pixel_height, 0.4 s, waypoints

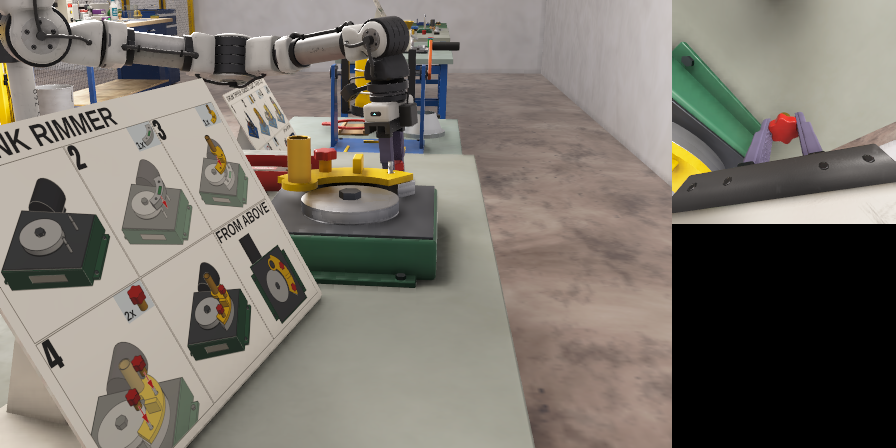R 98 304 1253, 8 100 -1, 45 -3 89, 32. Base. Camera 369, 0 31 95, 100 1 0

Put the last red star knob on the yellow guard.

R394152102484424485469 B500500500
